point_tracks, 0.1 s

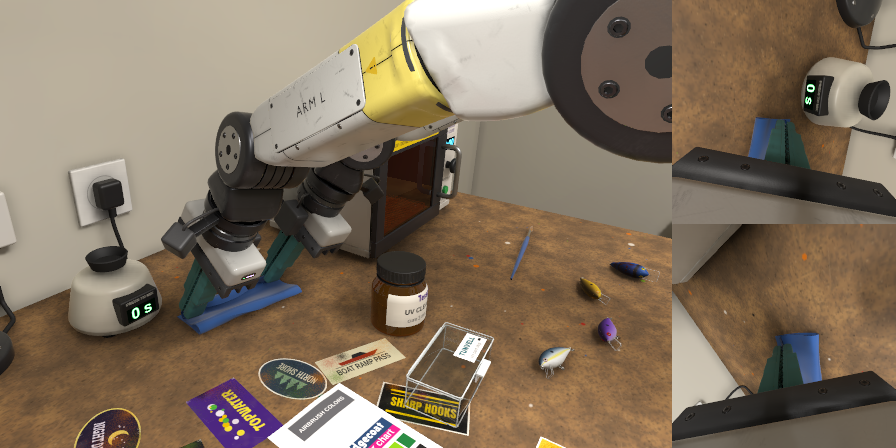R -94 68 726, -49 69 54, 58 72 -38, 2. L -186 105 643, -44 67 59, -59 -71 38, 2. Camera 379, 2 -92 -39
0: (308.8, 212.5, 0.662)
1: (266.8, 263.9, 0.731)
2: (274.9, 275.3, 0.722)
10: (219.5, 243.7, 0.572)
11: (187.8, 297.1, 0.648)
12: (195.9, 310.4, 0.639)

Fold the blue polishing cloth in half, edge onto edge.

0: (308.8, 212.7, 0.662)
1: (264.2, 260.4, 0.733)
2: (277.4, 279.0, 0.719)
10: (220.1, 244.0, 0.572)
11: (185.2, 293.2, 0.650)
12: (198.4, 314.9, 0.636)
